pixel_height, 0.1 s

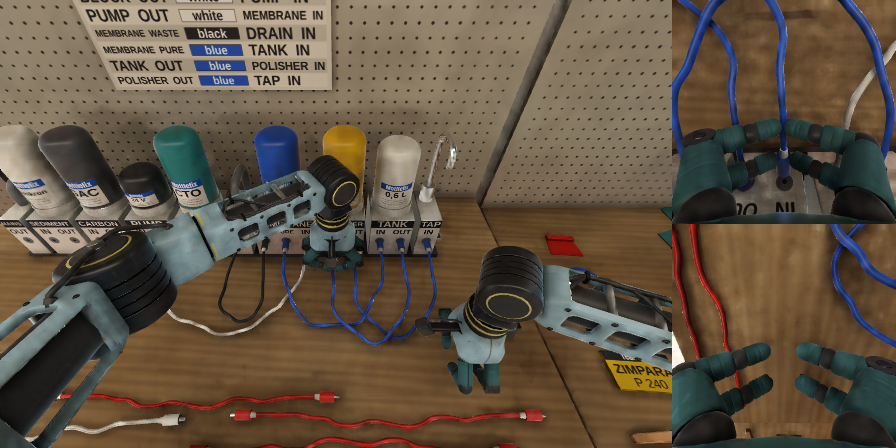R 204 531 209, 0 100 -1, 0 1 100, 22, tips 19 -19 109, 19 19 109, -19 18 109, -19 -19 109. L -7 524 400, 0 100 2, -100 -1 2, 1, tips 19 8 109, 19 -10 109, -19 -13 109, -19 13 109. Base. Head 0 45. Camera 571, 0 71 71, 100 0 0

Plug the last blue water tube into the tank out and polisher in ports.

R457358040t500501500i500500500m500500500r500500500 L332264045500500500499t500498498i500504498m500503498r500497498 B500500500 E500499
